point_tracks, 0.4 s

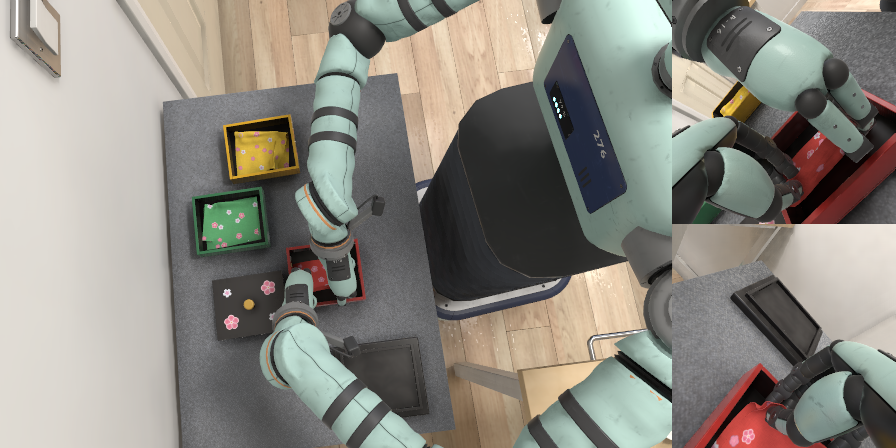R 15 99 872, 2 21 98, 13 97 -21, 0, tips 12 37 102, 18 46 104, 4 48 104. L -51 114 865, 1 21 98, 13 97 -21, 0, tips 14 -37 102, 18 -48 104, 4 -46 104. Base. Camera 918, -2 -21 -98
0: (343.7, 273.8, 0.755)
1: (342.9, 275.6, 0.874)
2: (344.4, 287.3, 0.870)
3: (0.012, 0.037, 0.102)
4: (0.018, 0.046, 0.104)
5: (0.004, 0.048, 0.104)
10: (299.0, 284.4, 0.747)
11: (305.4, 296.9, 0.863)
12: (304.0, 285.0, 0.867)
13: (0.014, -0.037, 0.102)
14: (0.018, -0.048, 0.104)
15: (0.004, -0.046, 0.104)
base: (0.000, 0.000, 0.000)

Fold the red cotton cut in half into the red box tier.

0: (344.3, 272.9, 0.757)
1: (343.4, 274.9, 0.876)
2: (345.0, 286.6, 0.872)
3: (0.014, 0.043, 0.099)
4: (0.017, 0.040, 0.102)
5: (0.004, 0.047, 0.104)
10: (299.3, 284.7, 0.751)
11: (305.6, 297.1, 0.866)
12: (304.3, 285.3, 0.871)
13: (0.014, -0.042, 0.100)
14: (0.017, -0.042, 0.102)
15: (0.004, -0.045, 0.103)
